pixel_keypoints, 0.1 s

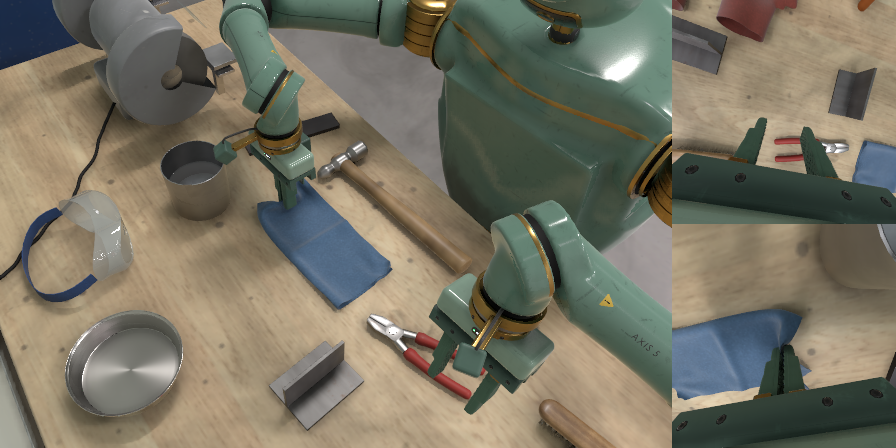R -79 -41 961, 3 67 74, -61 -58 54, 3. L 134 177 652, -21 73 65, -65 -60 46, 45. Camera 747, 0 -63 -78

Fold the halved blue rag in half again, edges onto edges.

R455375454463466464453449465 L661634500
